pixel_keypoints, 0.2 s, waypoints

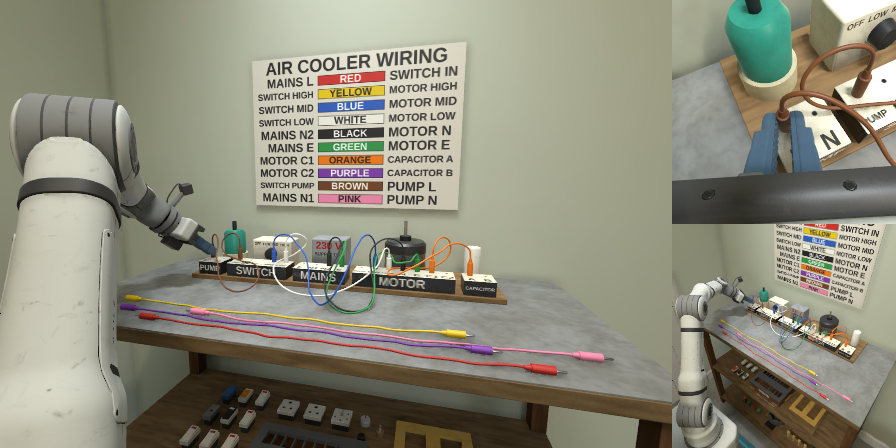R -323 66 852, 46 54 71, 81 9 -59, 10. Camera 248, 0 -99 -14

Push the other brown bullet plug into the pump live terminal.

R337506503371543499376544506
